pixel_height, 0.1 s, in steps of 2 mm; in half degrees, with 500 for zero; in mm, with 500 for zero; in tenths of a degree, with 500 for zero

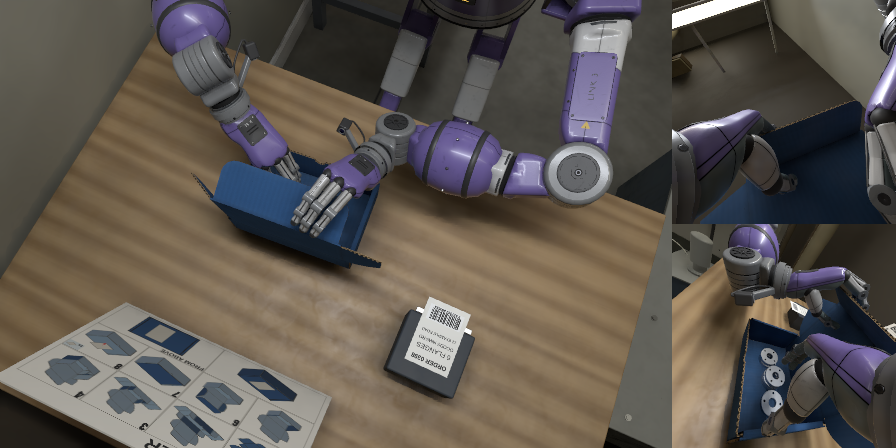R -117 872 382, 1 100 -1, 67 -2 -74, 85, tips 15 -3 125, 24 97 126, 7 97 126, -10 40 66. L -54 771 242, -63 28 -72, 11 96 27, 34, tips 15 -22 124, 21 -72 126, 4 -72 125, -13 -72 121. Base. Camera 1792, -1 96 29, 100 1 0

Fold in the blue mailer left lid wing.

R273161460500499500505t500497500i500503500m500503500r500500500 L306213514503500499510t500504501i500495500m500495500r500495500 B500500500
